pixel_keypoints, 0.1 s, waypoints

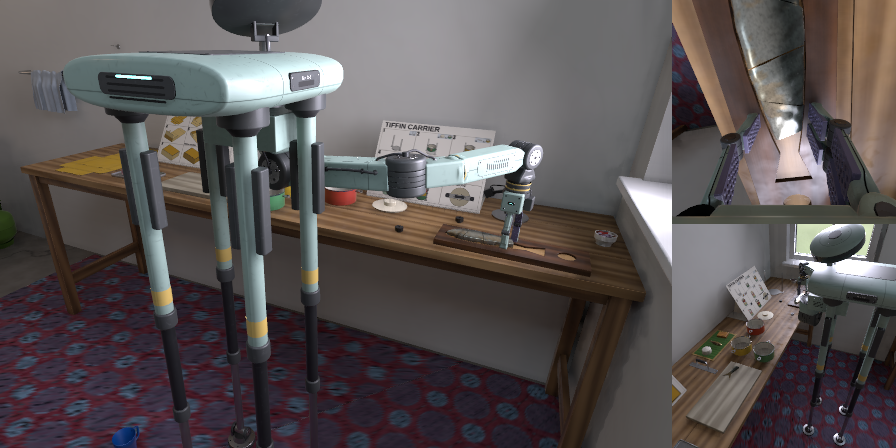R 492 42 1207, -2 92 40, 57 -32 76, 56. Base. Camera 548, 2 -92 -40

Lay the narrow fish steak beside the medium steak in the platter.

R678456496666522496673509496 B500500500
